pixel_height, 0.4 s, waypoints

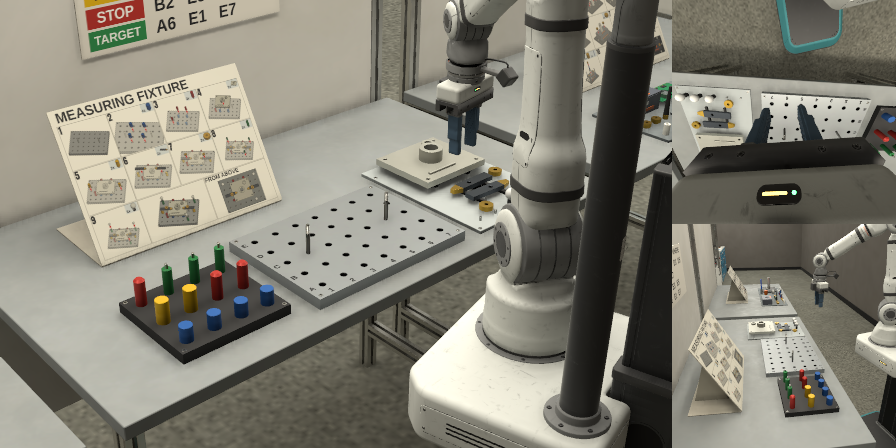R 221 706 1583, 1 100 -1, -65 0 -76, 38. Camera 949, 0 48 88, 100 0 0

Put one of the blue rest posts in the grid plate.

R383171217501507501500
